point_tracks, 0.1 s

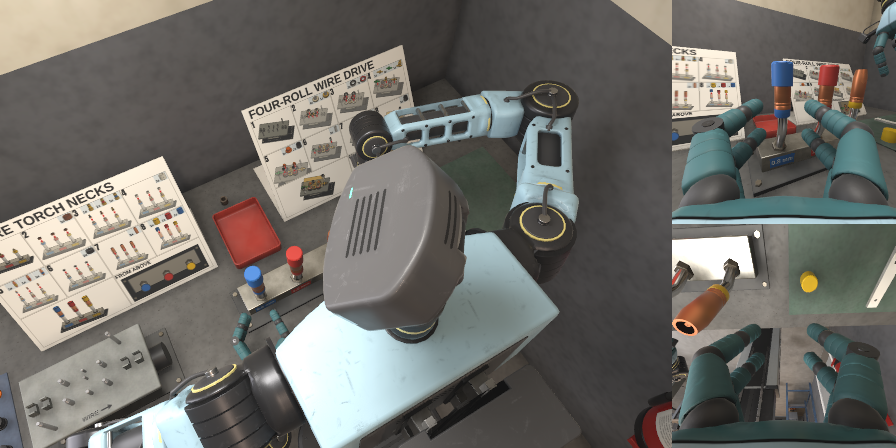R 90 -3 1021, 13 68 72, 89 -40 22, 47, tips 18 -32 131, 19 32 131, -19 31 132, -19 -31 131. L -152 192 1001, -11 -95 30, 99 -11 4, 42, tips 19 29 131, 19 -30 132, -19 -29 131, -19 29 131. Base. Camera 1079, -2 -50 -86
0: (374.1, 178.1, 0.935)
1: (364.3, 228.4, 1.014)
2: (392.6, 215.3, 1.029)
3: (0.018, -0.032, 0.131)
4: (0.019, 0.032, 0.131)
5: (-0.019, 0.031, 0.132)
6: (-0.019, -0.031, 0.131)
10: (263.7, 380.3, 0.965)
11: (275.0, 316.5, 1.002)
12: (244.2, 320.0, 1.000)
13: (0.019, 0.029, 0.131)
14: (0.019, -0.030, 0.132)
15: (-0.019, -0.029, 0.131)
16: (-0.019, 0.029, 0.131)
base: (0.000, 0.000, 0.000)

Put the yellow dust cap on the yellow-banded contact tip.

0: (389.6, 187.7, 0.989)
1: (379.7, 234.7, 1.068)
2: (406.3, 222.0, 1.082)
3: (0.018, -0.031, 0.131)
4: (0.019, 0.031, 0.131)
6: (-0.019, -0.031, 0.132)
10: (263.7, 380.4, 0.965)
11: (274.8, 316.6, 1.002)
12: (244.1, 320.1, 1.000)
14: (0.019, -0.029, 0.131)
15: (-0.019, -0.028, 0.131)
